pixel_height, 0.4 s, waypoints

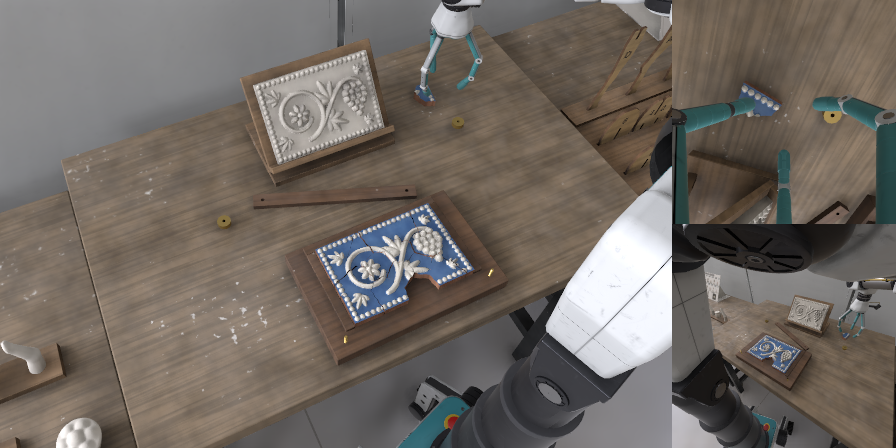R 238 917 982, 0 100 -1, 28 -1 -96, 75, tips 0 -44 199, 38 22 200, -38 22 199. Base. Camera 997, 0 84 55, 100 0 0

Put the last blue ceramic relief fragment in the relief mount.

R425074066502496500501i500500500m499500500 B500500500
